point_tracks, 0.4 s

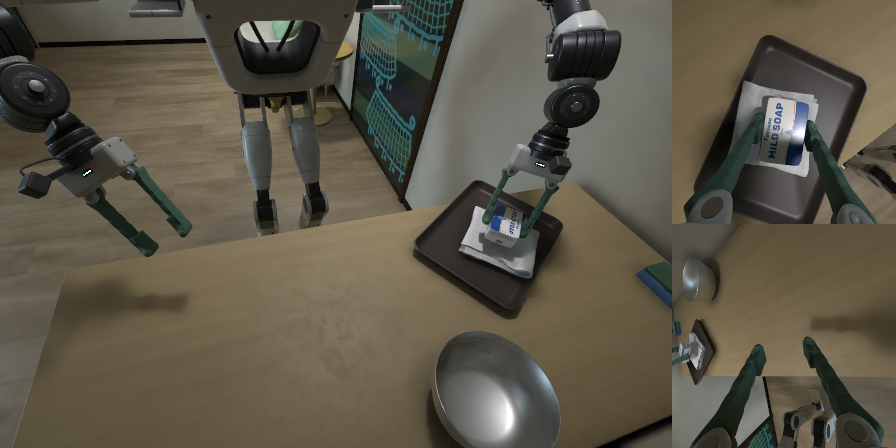R -290 20 544, 49 76 44, -87 45 19, 60. L 370 -2 703, -24 86 45, -88 -38 27, 60. Camera 1429, 7 -68 -73
0: (106.9, 176.9, 0.491)
1: (181.9, 224.5, 0.536)
2: (145.6, 245.3, 0.552)
10: (532.7, 170.8, 0.650)
11: (486.0, 215.3, 0.714)
12: (523.5, 229.3, 0.693)

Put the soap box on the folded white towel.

0: (106.6, 176.6, 0.491)
1: (181.7, 224.2, 0.536)
2: (145.4, 245.1, 0.551)
10: (527.9, 180.4, 0.672)
11: (485.4, 223.7, 0.735)
12: (517.3, 235.6, 0.716)
